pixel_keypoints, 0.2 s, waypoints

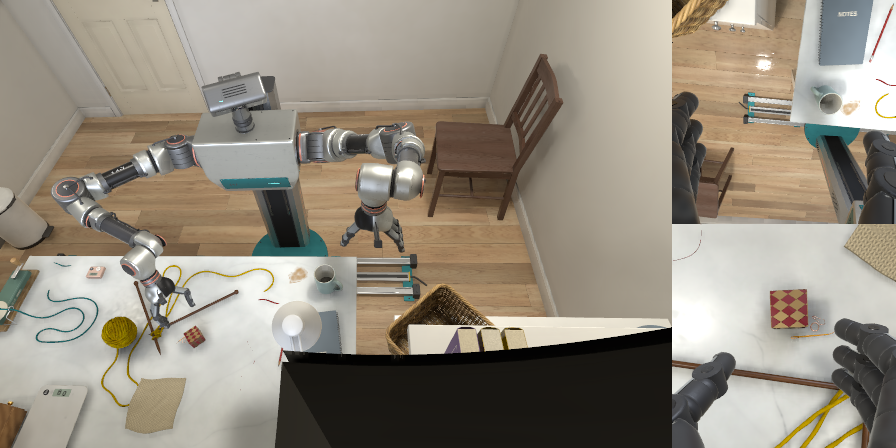R -538 300 1311, 32 79 53, -77 54 -34, 79, tips 0 -50 145, 23 48 146, 0 48 146, -23 48 146. L 97 46 1018, 6 59 81, -100 2 5, 126, tips 0 76 145, 23 -74 147, 0 -74 147, -23 -74 147. Base. Camera 1335, -6 -59 -81

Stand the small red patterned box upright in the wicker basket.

R323593503356615503327644501t500500499i500500500m500500500r500500500 L536483500
